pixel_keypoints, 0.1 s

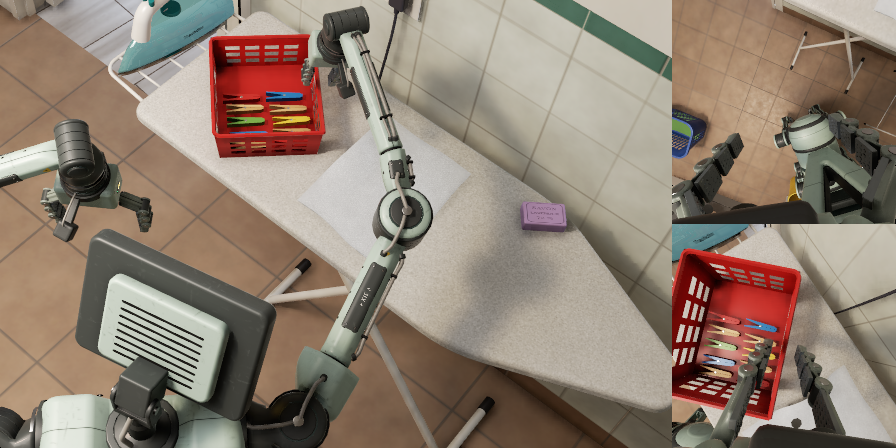R -29 -274 1848, -19 21 96, 98 0 19, 35. L -358 -3 1527, -6 39 92, 99 10 2, 116. Camera 2397, 7 -54 -84

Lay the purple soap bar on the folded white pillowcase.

R495241496469277496498278496 L255446500
